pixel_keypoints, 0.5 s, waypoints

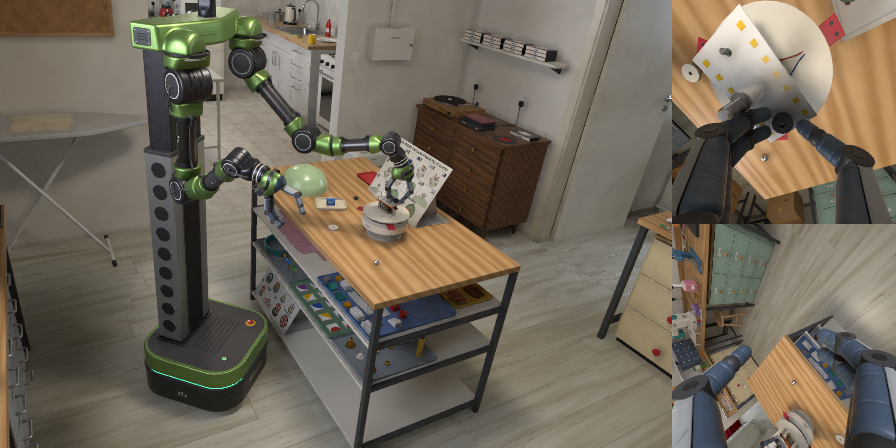R -141 -24 1662, 49 86 12, -80 39 46, 72, tips 0 -45 145, 12 44 147, -12 44 147. L 247 -104 2187, -15 87 47, 98 18 -2, 27, tips 0 23 145, 12 -21 147, -12 -21 146. Base. Camera 1093, 9 -88 -47

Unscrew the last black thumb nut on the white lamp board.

R434436500466477499442497501t500500500i500500500m500500500 L566420501563461501555460500t500491499i500508499m500508499 B500500500
